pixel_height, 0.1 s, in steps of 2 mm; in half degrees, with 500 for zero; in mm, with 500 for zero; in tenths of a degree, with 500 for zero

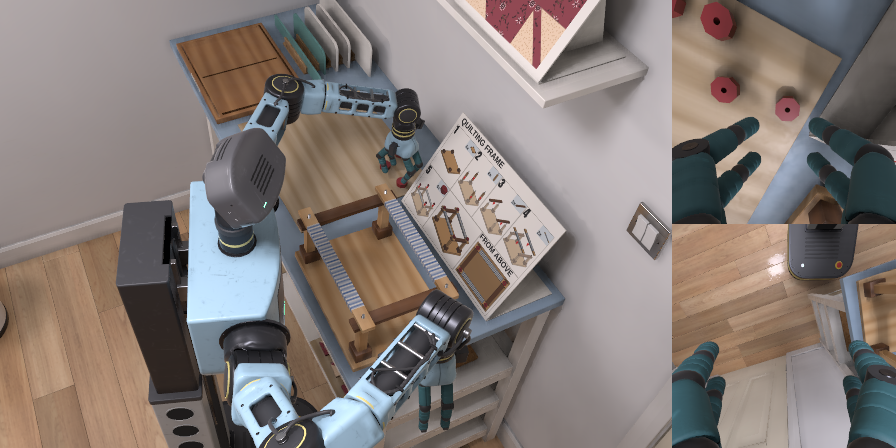R 172 1121 580, 0 100 0, -11 0 99, 112, tips 19 -66 131, 19 66 131, -19 66 131, -19 -66 131. L 187 1363 1343, 0 100 0, 78 0 -63, 43, tips 18 30 131, 19 -30 131, -19 -30 131, -19 30 131. Base. Camera 2259, 1 76 65, 100 -1 0

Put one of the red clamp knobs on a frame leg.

R426387569 L398173442500501500491t500493498i500509499m500509499r500491498 B500500500
